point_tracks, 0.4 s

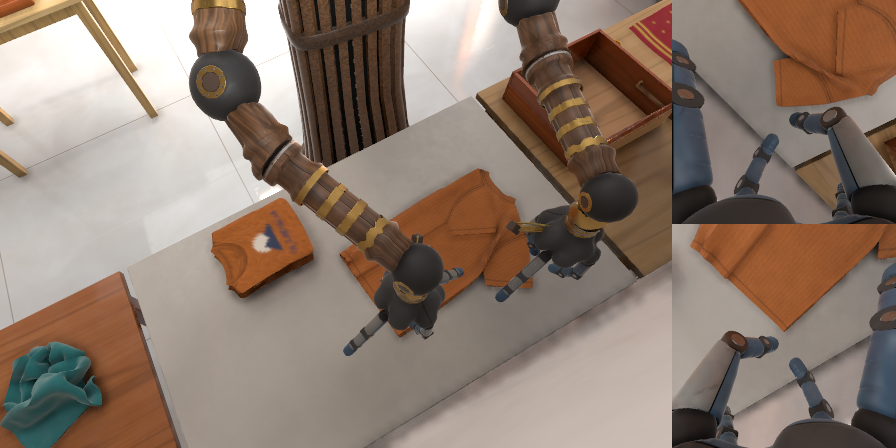R 148 190 935, 7 42 90, 56 73 -39, 30, tips 0 -25 179, 146 0 158, 0 25 179, -146 0 158. L 464 76 962, 7 42 90, -61 -70 38, 29, tips 0 25 179, 144 0 159, 0 -24 179, -146 0 157. Base. Camera 1855, -7 -42 -90
0: (408.2, 296.0, 0.826)
1: (396.8, 301.7, 0.945)
2: (411.0, 320.5, 0.925)
3: (0.000, -0.025, 0.179)
4: (0.146, 0.000, 0.158)
5: (0.000, 0.025, 0.179)
6: (-0.146, 0.000, 0.158)
10: (566.3, 236.1, 0.853)
11: (535.5, 249.5, 0.971)
12: (553.2, 265.6, 0.952)
13: (0.000, 0.025, 0.179)
14: (0.144, 0.000, 0.159)
15: (0.000, -0.024, 0.179)
16: (-0.146, 0.000, 0.157)
base: (0.000, 0.000, 0.000)

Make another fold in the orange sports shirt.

0: (406.7, 301.0, 0.863)
1: (395.9, 305.9, 0.981)
2: (409.7, 324.1, 0.961)
10: (558.1, 243.7, 0.890)
11: (529.3, 255.7, 1.007)
12: (546.4, 271.5, 0.988)
13: (0.000, 0.024, 0.178)
14: (0.146, 0.000, 0.157)
15: (0.000, -0.025, 0.179)
